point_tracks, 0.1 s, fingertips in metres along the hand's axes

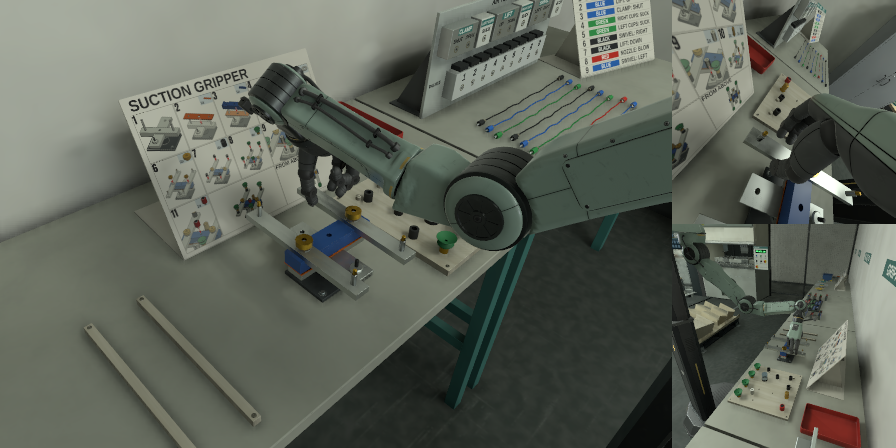R -21 -61 983, -7 79 61, 73 -38 57, 39, tips 19 27 149, 31 85 150, 8 85 149, -13 49 79. Base. Camera 669, 6 -78 -62
0: (327.6, 132.3, 0.910)
1: (312.0, 195.8, 0.966)
2: (335.4, 184.8, 1.000)
3 thumb: (0.019, 0.027, 0.149)
4 index: (0.031, 0.085, 0.150)
5 middle: (0.008, 0.085, 0.149)
6 ring: (-0.013, 0.049, 0.079)
base: (0.000, 0.000, 0.000)

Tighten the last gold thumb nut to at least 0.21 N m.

0: (327.2, 137.9, 0.917)
1: (311.7, 200.7, 0.973)
2: (335.0, 189.6, 1.007)
5 middle: (0.008, 0.084, 0.149)
